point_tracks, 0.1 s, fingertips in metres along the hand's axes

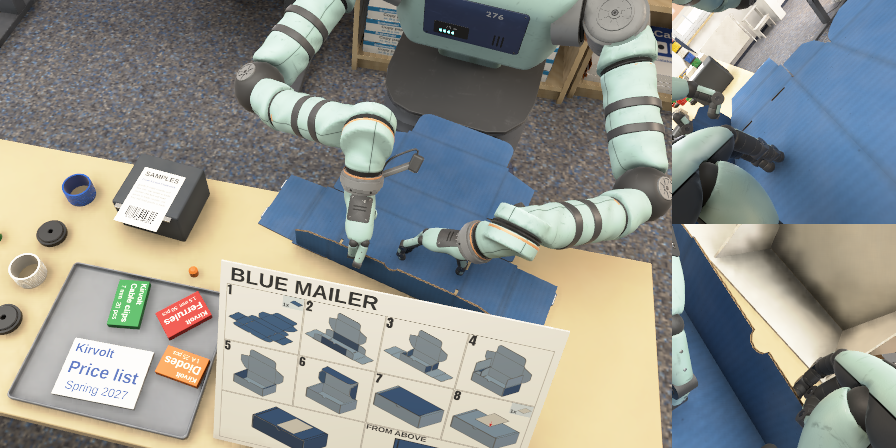R 41 38 1028, 1 48 88, -21 86 -47, 25, tips 13 13 90, 13 65 91, 5 37 63. L 164 63 1062, -4 54 84, 93 33 -17, 81, tips 13 7 103, 18 -89 104, 3 -90 105. Base. Camera 1717, 2 -54 -84
0: (362.5, 209.4, 0.922)
1: (362.9, 234.1, 1.038)
2: (357.6, 258.3, 1.017)
3 thumb: (0.013, 0.013, 0.090)
4 index: (0.013, 0.065, 0.091)
5 middle: (0.005, 0.037, 0.063)
10: (445.1, 222.3, 0.961)
11: (460.6, 270.8, 1.053)
12: (403.8, 250.3, 1.071)
13 thumb: (0.013, 0.007, 0.103)
14 index: (0.018, -0.089, 0.104)
15 middle: (0.003, -0.090, 0.105)
base: (0.000, 0.000, 0.000)

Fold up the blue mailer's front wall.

0: (359.1, 219.1, 0.916)
1: (359.7, 241.5, 1.032)
2: (354.6, 265.6, 1.013)
3 thumb: (0.013, 0.013, 0.091)
4 index: (0.013, 0.064, 0.091)
10: (444.3, 224.2, 0.965)
11: (460.4, 272.2, 1.057)
12: (403.7, 251.9, 1.075)
13 thumb: (0.012, 0.006, 0.103)
15 middle: (0.004, -0.087, 0.106)
